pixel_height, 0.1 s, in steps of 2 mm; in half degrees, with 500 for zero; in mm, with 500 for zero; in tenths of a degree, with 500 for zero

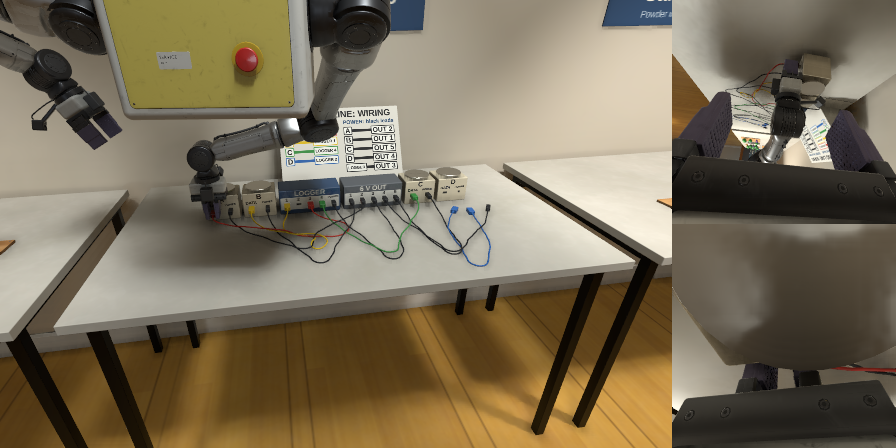R -367 489 1005, 0 100 -1, 99 0 16, 17. L -575 241 940, 47 88 7, -15 0 99, 94. Base. Camera 1270, -1 47 88, 100 2 0

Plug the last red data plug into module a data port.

R213211390500500500483 L105135515 B500500500
